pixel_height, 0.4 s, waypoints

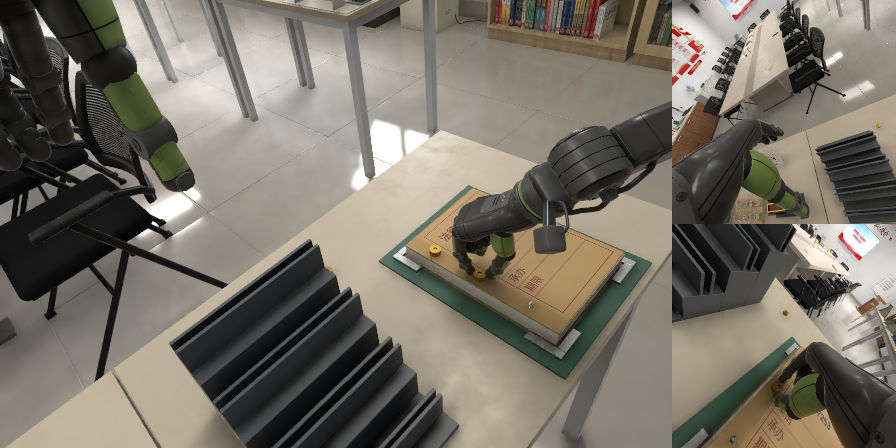R 123 520 449, 0 100 1, -89 0 47, 6, tips 14 32 124, 16 60 126, 6 45 70, -10 41 62, -21 40 56. L -151 117 219, 0 100 0, 84 0 -54, 96, tips 15 12 123, 21 -106 124, 4 -106 125, -13 -107 122, -28 -104 102. Camera 567, -11 66 74, 99 16 0

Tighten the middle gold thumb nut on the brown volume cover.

R478269047500500500504t492498500i509502500m500500499r500500500l500501500 L101148450500500500500
